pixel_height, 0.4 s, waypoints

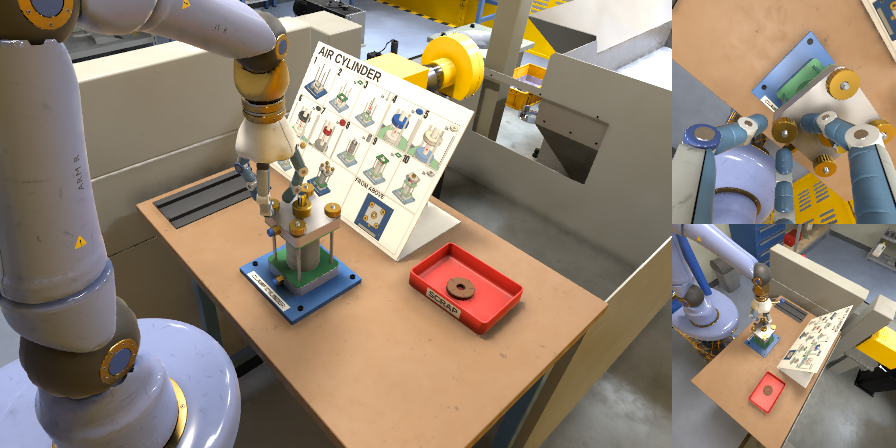R -92 477 639, 0 100 1, 84 0 -55, 37, tips 0 -26 147, 23 13 146, -23 13 146. Base. Camera 646, 2 64 77, 100 -3 0

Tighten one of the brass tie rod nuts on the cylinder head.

R270200165499421500499t500500500i500500500m500500500 B500500500
